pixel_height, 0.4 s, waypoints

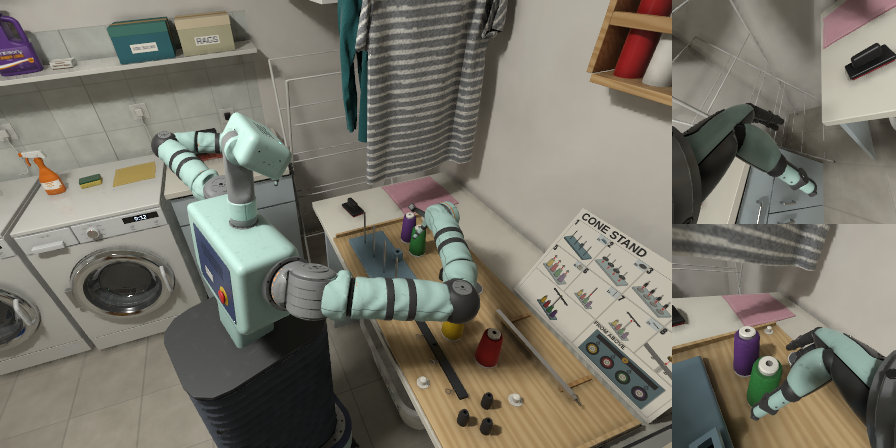R 242 738 930, -38 87 33, 67 1 75, 61, tips 13 -10 103, 13 89 104, 5 36 63. L -244 702 1247, 0 100 0, -54 0 -84, 81, tips 13 10 103, 18 -89 104, 3 -90 105. Base. Camera 861, -3 60 80, 100 6 0

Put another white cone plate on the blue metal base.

R430231114500507499489t500509500i500490499m500500500 L283177159500500500500t500500500
